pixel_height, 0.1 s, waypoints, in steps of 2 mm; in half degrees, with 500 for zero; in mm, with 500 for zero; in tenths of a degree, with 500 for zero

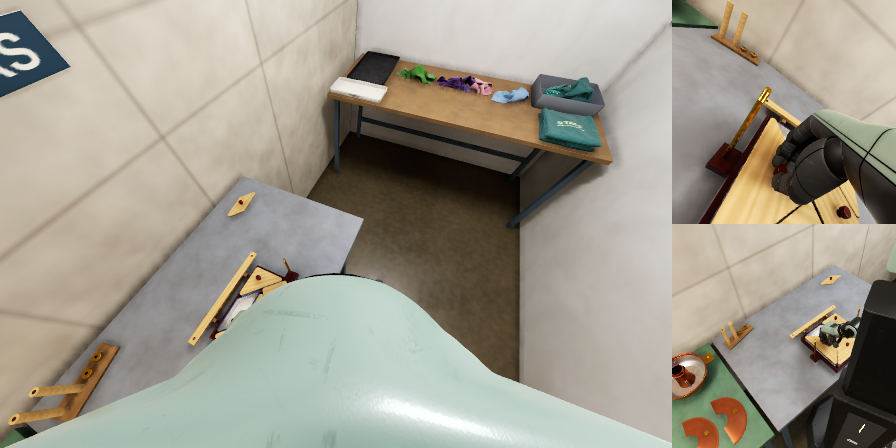R -267 790 79, -3 100 1, -89 -3 45, 6, tips 19 44 148, 31 69 150, 8 68 149, -13 51 68. Base. Camera 1687, 0 84 54, 100 0 0

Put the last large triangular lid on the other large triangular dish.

R252335445500500499494t503519493i497488495m499492496r500499500 B500500500
